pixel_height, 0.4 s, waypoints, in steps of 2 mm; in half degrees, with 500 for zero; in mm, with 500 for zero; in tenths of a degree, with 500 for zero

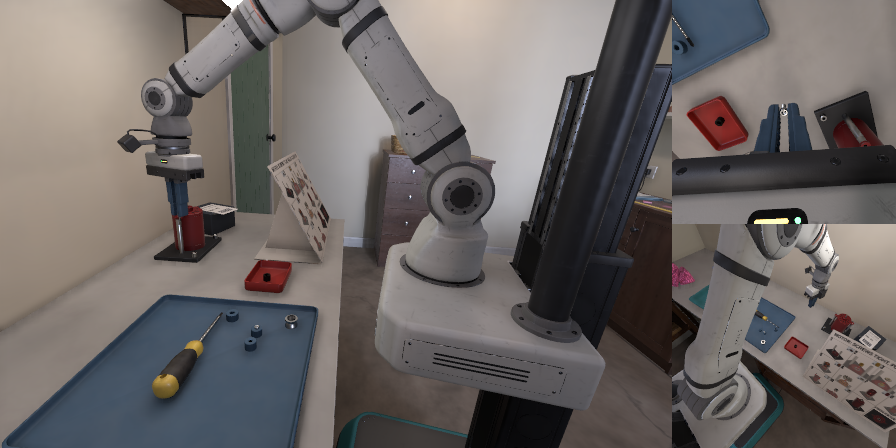R -329 203 654, 0 100 0, -93 0 38, 8. Base. Camera 1164, 2 31 95, 100 -6 0

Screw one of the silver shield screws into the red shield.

R175192482500535501497 B500500500
